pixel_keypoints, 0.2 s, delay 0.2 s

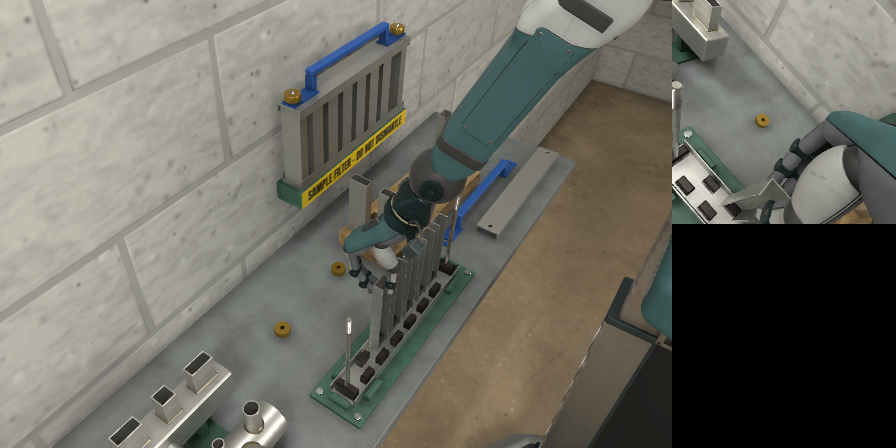R 61 98 915, 15 82 55, -88 -14 46, 12, tips 15 23 125, 21 50 123, 4 50 121. Base. Camera 844, 0 -74 -67

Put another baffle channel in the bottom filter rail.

R527484488545581490530576487t500501500i500500499m499500500 B500500500
